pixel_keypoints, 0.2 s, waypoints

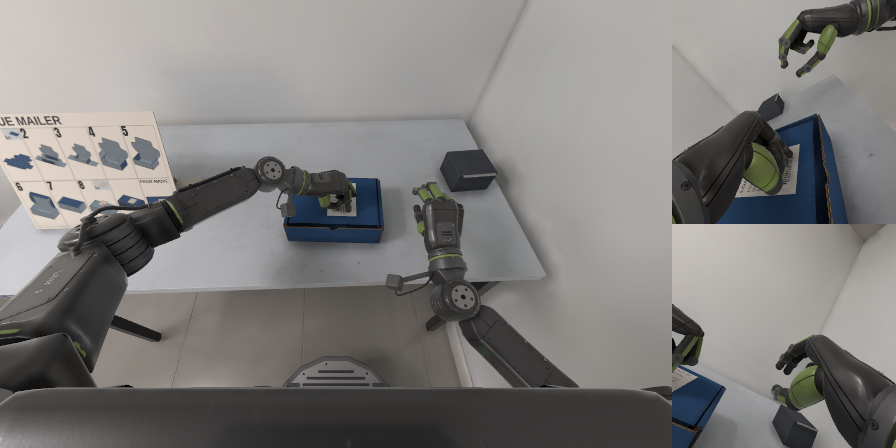R 183 -51 571, -5 -47 88, 3 -88 -47, 23, tips 15 28 124, 24 66 126, 6 65 125, -10 40 66, -22 39 59. L 31 -42 674, 42 51 75, -87 45 19, 0, tips 21 -44 80, 17 -46 124, 6 -43 75, -10 -40 66, -23 -38 60. Base. Head 0 55. Camera 1418, 0 -57 -82

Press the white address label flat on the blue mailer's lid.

R603503499580479502583449497t500500500i500499500m500500500r500500500l500500500 L490433509507479508514474508t500500500i500498501m500500501r500500500l500500501 B500500500
